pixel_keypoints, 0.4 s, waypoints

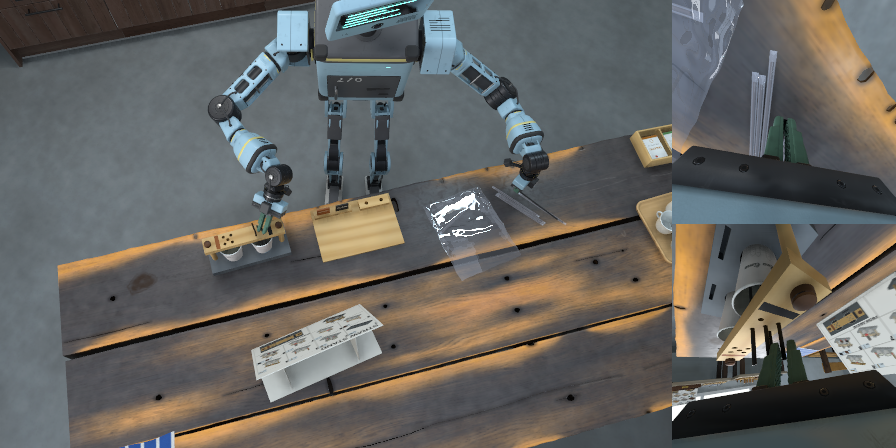R -255 17 1934, -32 86 40, 90 41 -17, 10. L 709 -138 2171, 0 40 92, 68 -68 30, 5. Base. Camera 2741, 0 -40 -92

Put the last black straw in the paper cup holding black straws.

R436452496421494496435501495 L685422498677445497676448498
